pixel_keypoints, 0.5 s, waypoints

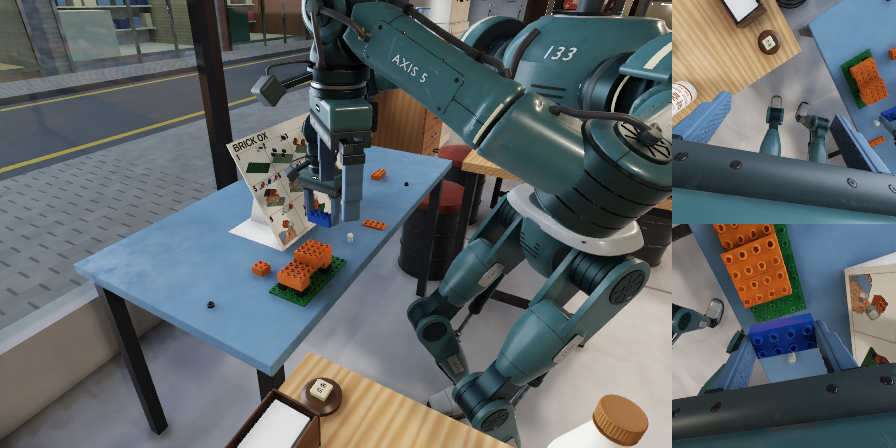R -33 -20 928, 0 87 50, -82 -28 49, 63. L 2 -45 507, 0 87 50, -26 -49 84, 110. Base. Camera 575, 0 -86 -50

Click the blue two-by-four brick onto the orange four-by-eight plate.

R463449398479531407452517402 L501306501489420501515482501
